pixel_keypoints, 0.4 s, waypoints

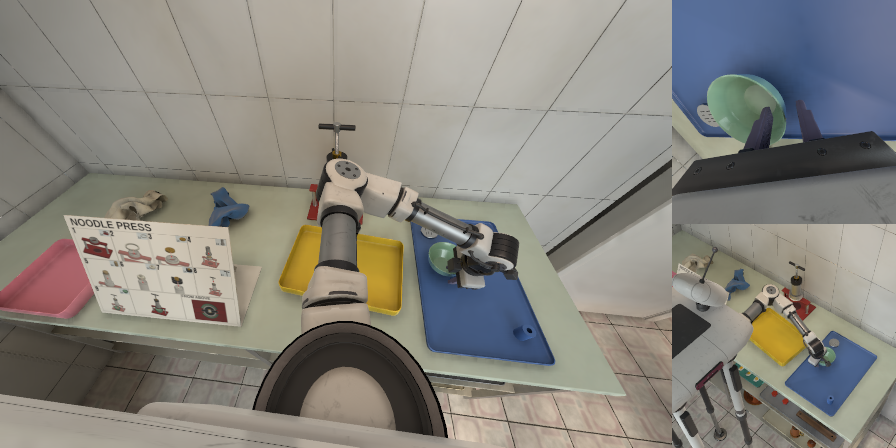R 352 152 680, 3 42 91, -10 90 -42, 34. Base. Camera 1477, 0 -64 -77

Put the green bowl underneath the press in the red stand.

R635558499613563495615583503 B499500500
